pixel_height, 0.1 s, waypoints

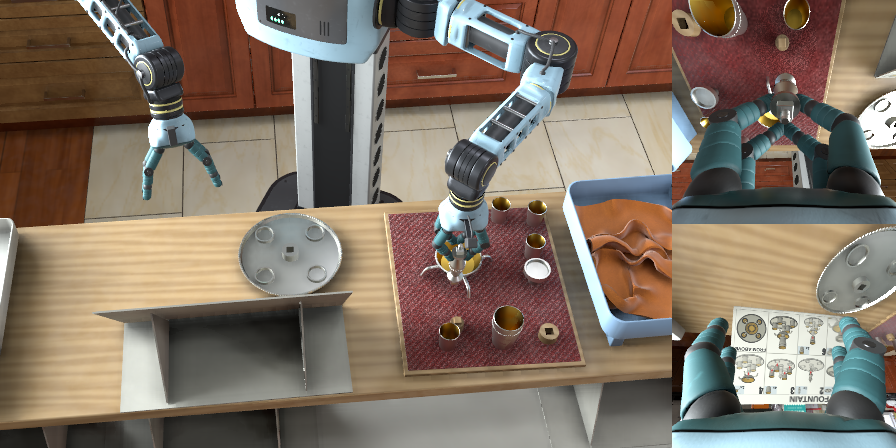R -285 1319 1154, 11 88 -45, 97 0 24, 112, tips 19 -66 131, 19 66 131, -19 66 131, -19 -66 131. L 226 1355 1033, 0 100 -1, -100 0 -5, 12, tips 19 15 130, 19 -13 130, -19 -5 130, -19 5 130. Base. Camera 1525, 0 78 63, 100 0 0

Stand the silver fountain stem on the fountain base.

R180182207500501499500t500500500i500500500m500500500r500500500 L418233170500500500488t500482492i500529483m500527481r500473481 B500500500
